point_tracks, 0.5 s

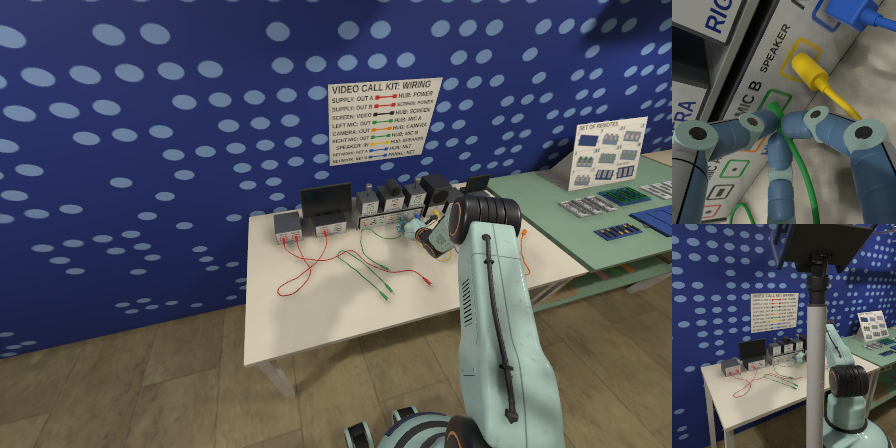R 299 -9 1008, -22 -32 92, 10 93 35, 5, tips 0 -14 146, 9 2 142, -8 1 142. Base. Head -14 44. Camera 731, 0 -72 -69
0: (416.2, 230.4, 0.898)
1: (401.4, 218.5, 1.004)
2: (401.3, 223.6, 1.012)
3: (0.000, -0.014, 0.146)
4: (0.009, 0.002, 0.142)
5: (-0.008, 0.001, 0.142)
base: (0.000, 0.000, 0.000)
head: (-0.244, 0.767)

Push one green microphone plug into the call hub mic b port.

0: (416.4, 230.9, 0.896)
1: (401.5, 217.0, 0.999)
2: (401.5, 225.7, 1.014)
3: (0.000, -0.018, 0.147)
4: (0.018, 0.011, 0.147)
5: (-0.018, 0.012, 0.147)
